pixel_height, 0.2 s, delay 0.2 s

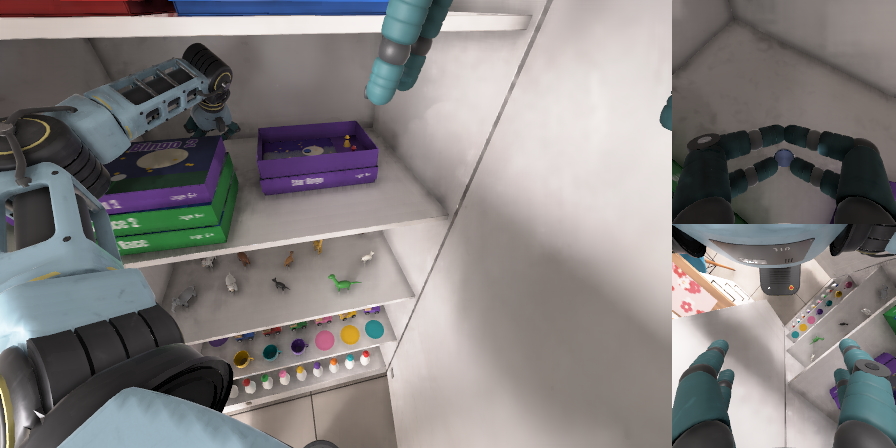R 91 29 131, 0 100 0, -84 0 54, 112, tips 19 -66 131, 19 66 131, -19 66 131, -19 -66 131. L -338 270 648, -40 79 46, 73 -3 69, 0, tips 19 6 109, 19 -6 109, -19 -13 109, -19 14 109. Camera 360, 0 67 74, 100 0 0

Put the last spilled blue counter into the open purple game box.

R522086330500500500500 L242122126521521517500t500498499i500503498m500505497r500495497
